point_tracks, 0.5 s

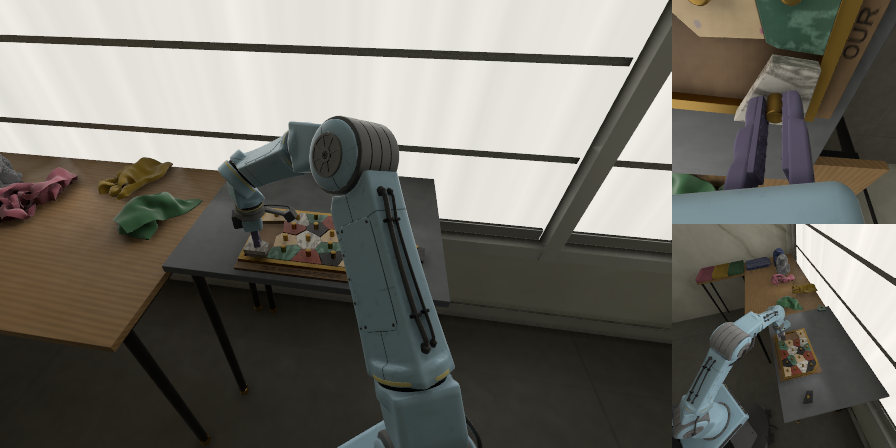R -196 43 814, 0 77 64, 21 63 -75, 12. Base. Head -27 40. Camera 1446, 0 -77 -64
0: (247.8, 201.0, 0.737)
1: (255.7, 236.0, 0.826)
2: (256.0, 244.6, 0.802)
base: (0.000, 0.000, 0.000)
head: (-0.470, 0.698)

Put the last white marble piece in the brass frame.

0: (248.5, 205.4, 0.741)
1: (256.3, 240.4, 0.828)
2: (256.6, 247.7, 0.808)
